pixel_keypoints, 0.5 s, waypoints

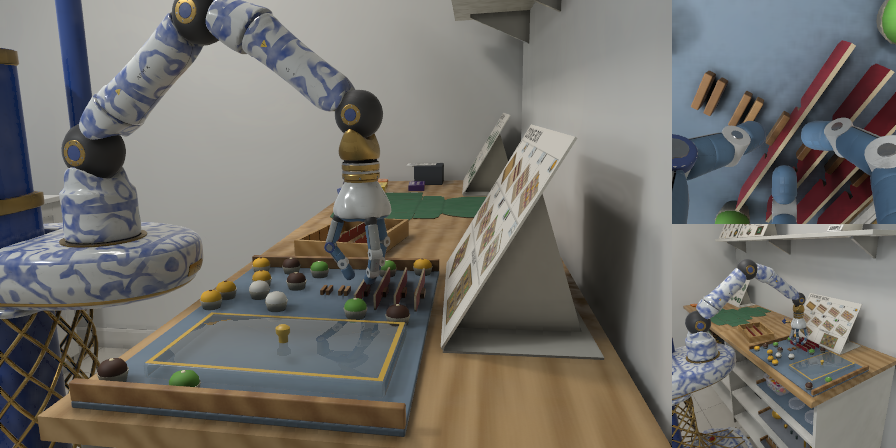R 46 77 965, 4 98 19, 98 0 -22, 30, tips 0 -23 146, 19 11 146, -20 12 146. Base. Camera 307, -4 -98 -19

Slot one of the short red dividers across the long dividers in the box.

R527471500513579501546580499t500500500i500500500m500500500 B500500500
